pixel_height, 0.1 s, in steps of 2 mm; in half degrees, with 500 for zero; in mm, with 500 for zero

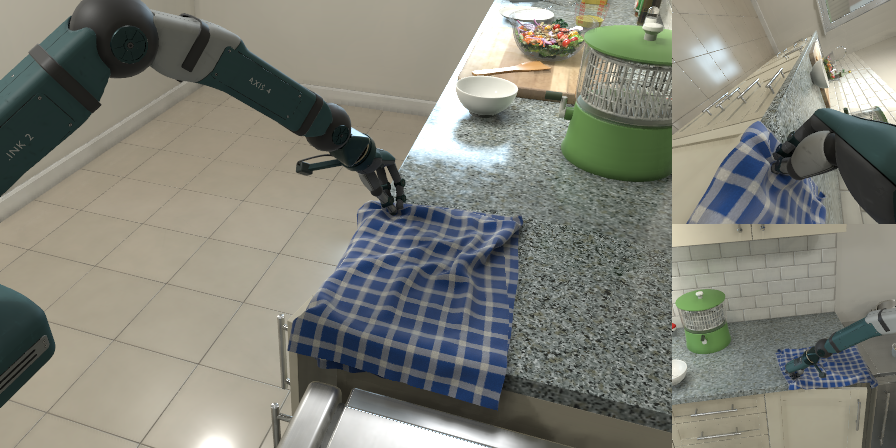R 108 596 972, 39 91 -16, 45 -4 89, 0, tips 13 40 125, 21 50 126, 4 50 125. Camera 1523, 0 55 84, 100 -1 0

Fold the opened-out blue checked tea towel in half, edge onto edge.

R391198470500500500500t508543475i497471483m502486491
